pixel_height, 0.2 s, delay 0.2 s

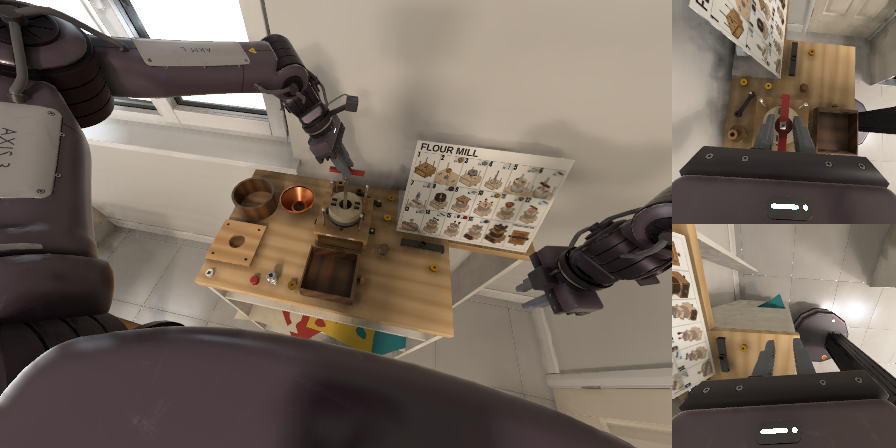R 398 507 157, 0 100 0, -5 0 -100, 26. L 28 440 469, 49 87 -10, -20 0 -98, 25. Base. Head 12 56. Camera 719, 0 83 56, 100 0 0

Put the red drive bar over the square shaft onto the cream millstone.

R526296212 L346172262500500500488 B500500500
